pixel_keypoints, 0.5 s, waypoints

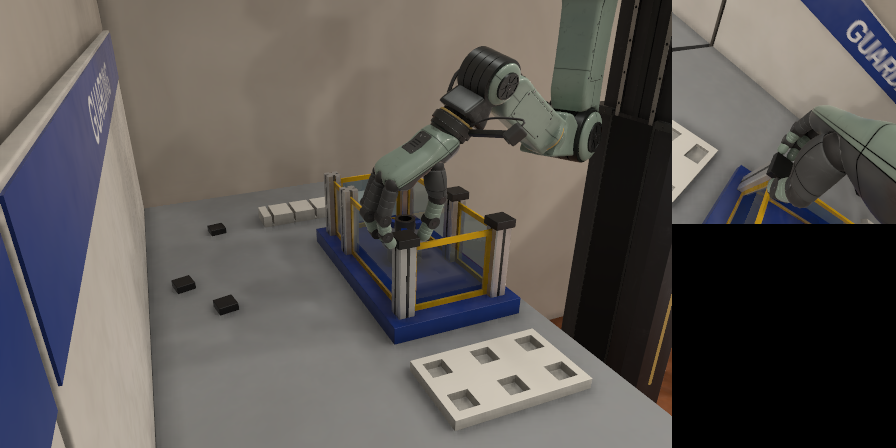R 108 15 822, -1 89 45, -95 13 -28, 40, tips 19 26 149, 27 85 150, 5 85 150, -16 80 145. Base. Camera 532, -4 -91 -41

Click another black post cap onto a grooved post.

R574404500590508503546518498t500494500i500508500m500507500r500512500 B501500500
